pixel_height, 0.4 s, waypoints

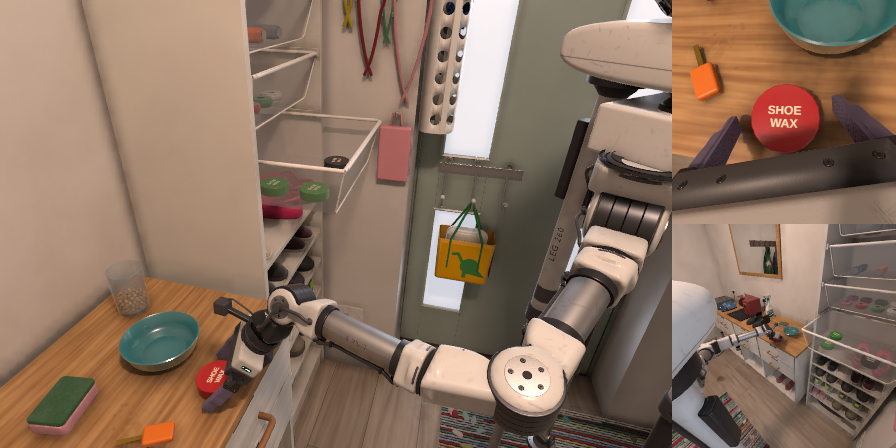R -213 630 550, -65 76 -2, -4 -1 100, 110. Camera 650, 0 48 88, 100 -1 0

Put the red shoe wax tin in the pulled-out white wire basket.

R216376021500500500460
